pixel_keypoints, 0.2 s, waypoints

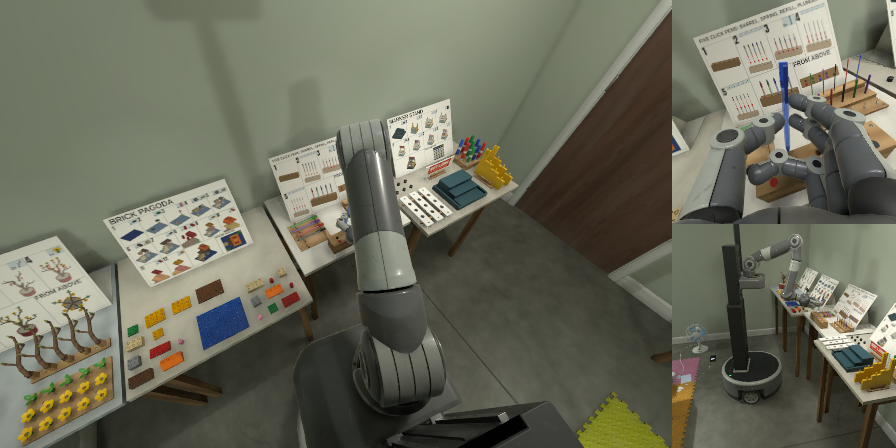R 47 -27 1016, -33 -53 78, 92 -1 39, 4, tips 0 -11 175, 30 14 178, 0 16 179, -30 -25 119. Base. Head -20 52. Camera 1716, 0 -62 -79

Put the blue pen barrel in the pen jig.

R529518512513489504516489500t500505498i500499500m500494498r500500501
